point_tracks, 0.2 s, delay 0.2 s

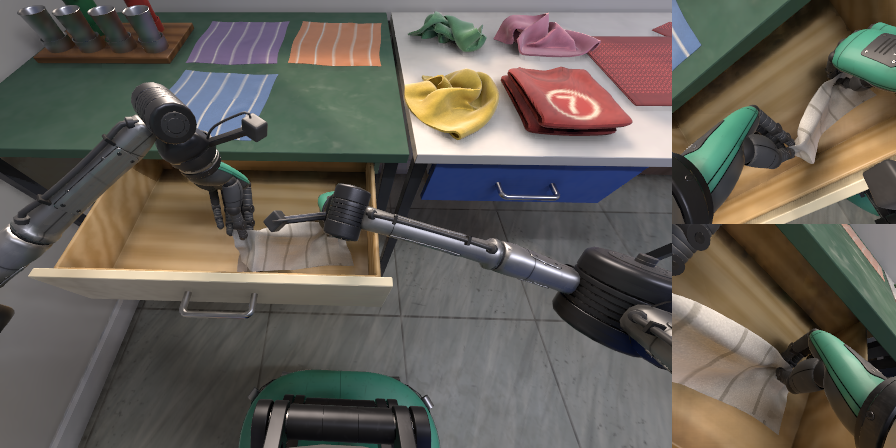R -13 15 570, 1 58 81, -13 -81 58, 0, tips 17 45 122, 21 58 126, 4 55 125, -12 50 122, -27 52 109. L -168 10 478, 10 93 35, -4 36 -93, 0, tips 16 -37 126, 23 -51 126, 4 -51 127, -12 -47 122, -28 -49 109. Base. Camera 1151, -1 -52 -85
0: (327.6, 193.0, 0.472)
1: (329.7, 233.8, 0.564)
2: (328.6, 226.2, 0.575)
3: (0.017, 0.045, 0.122)
4: (0.021, 0.058, 0.126)
5: (0.004, 0.055, 0.125)
6: (-0.012, 0.050, 0.122)
7: (-0.027, 0.052, 0.109)
10: (227.3, 162.0, 0.436)
11: (241.1, 230.5, 0.468)
12: (245.1, 226.4, 0.487)
13: (0.016, -0.037, 0.126)
14: (0.023, -0.051, 0.126)
15: (0.004, -0.051, 0.127)
16: (-0.012, -0.047, 0.122)
17: (-0.028, -0.049, 0.109)
base: (0.000, 0.000, 0.000)

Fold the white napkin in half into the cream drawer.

0: (327.6, 186.3, 0.456)
1: (329.8, 231.1, 0.545)
2: (328.6, 223.6, 0.557)
3: (0.018, 0.060, 0.115)
4: (0.020, 0.043, 0.120)
5: (0.005, 0.049, 0.122)
10: (225.0, 160.7, 0.425)
11: (237.7, 229.5, 0.466)
12: (242.4, 224.7, 0.484)
13: (0.018, -0.065, 0.114)
14: (0.019, -0.035, 0.119)
15: (0.005, -0.043, 0.122)
